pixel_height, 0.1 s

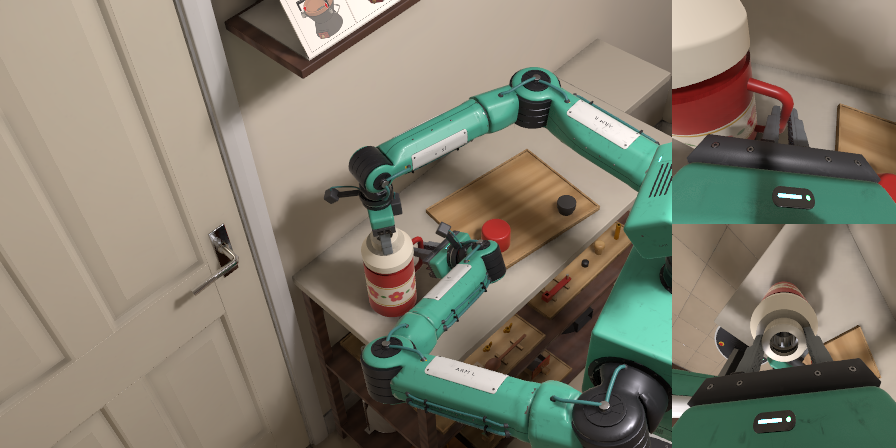R -64 1395 1166, 4 100 1, -13 0 99, 58. L 9 1528 1233, -64 47 61, 69 0 72, 12. Base. Camera 1619, -9 75 65, 99 12 0

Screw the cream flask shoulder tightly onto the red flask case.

R385236222499500503492 L419248091499500500495 B500500500
